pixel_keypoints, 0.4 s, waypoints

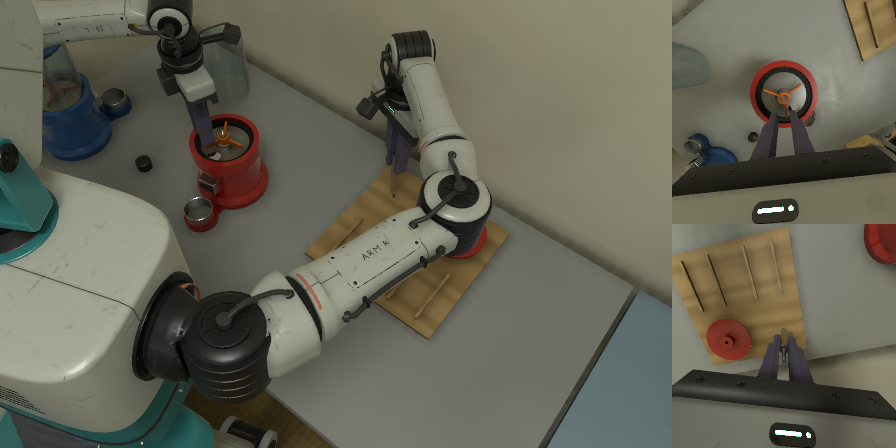R 112 -114 1140, 0 56 83, -52 -71 48, 15. L -241 -168 1120, 1 56 83, 50 72 -49, 22. Base. Camera 996, 0 -56 -83

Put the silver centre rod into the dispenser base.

R518280441521359450512353441 L305242507327330506319309506 B500500500
